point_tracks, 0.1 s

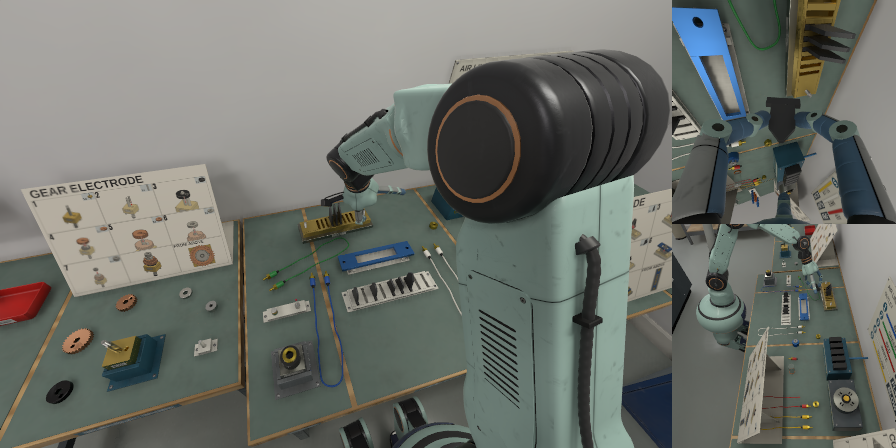R 83 -43 732, 21 36 91, 21 -93 31, 91, tips 0 -26 147, 19 11 147, -98 57 127. Base. Camera 650, 0 -69 -72
0: (358.5, 188.0, 0.622)
1: (360.3, 226.0, 0.714)
2: (367.0, 191.0, 0.749)
3: (0.000, -0.026, 0.147)
4: (0.019, 0.011, 0.147)
5: (-0.098, 0.057, 0.127)
base: (0.000, 0.000, 0.000)

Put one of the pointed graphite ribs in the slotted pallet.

0: (357.8, 186.8, 0.625)
1: (360.2, 222.5, 0.719)
2: (365.8, 192.6, 0.750)
3: (0.000, -0.021, 0.145)
4: (0.014, 0.005, 0.144)
